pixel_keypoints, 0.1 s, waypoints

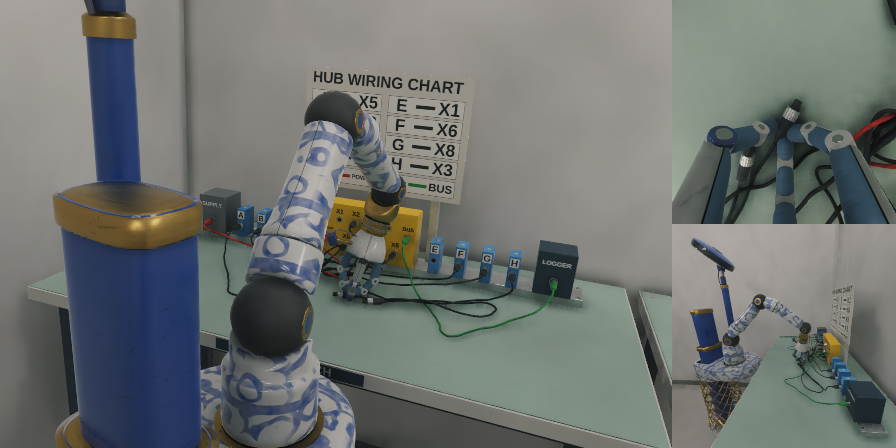R 34 155 1261, -31 92 23, 12 -20 97, 8, tips 0 -16 146, 7 8 143, -7 6 143. Base. Camera 545, 6 -95 -31

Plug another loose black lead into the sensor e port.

R531522497514597502515592496t500516492i489488492m511491492 B500500500
